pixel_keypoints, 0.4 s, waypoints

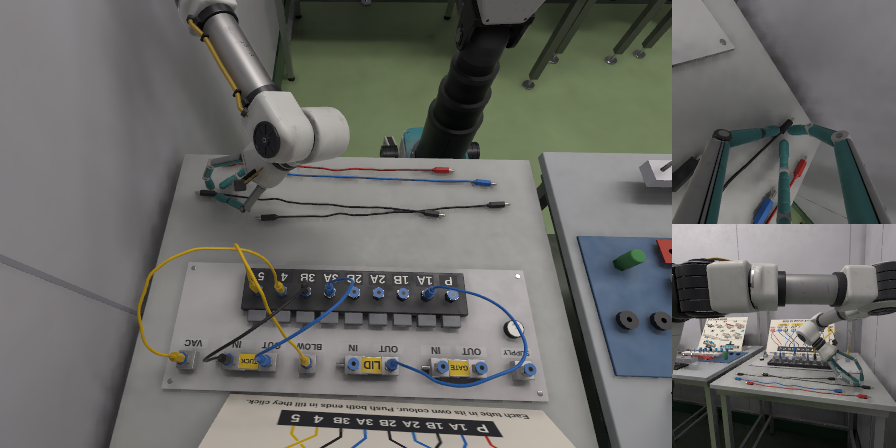R -236 -71 729, -72 21 66, -23 -97 6, 15, tips 0 -14 199, 12 7 200, -12 7 199. Base. Camera 654, -1 -43 -90

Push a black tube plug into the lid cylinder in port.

R416421506386463505381434506t500499500i500500500m500500500 B500500500
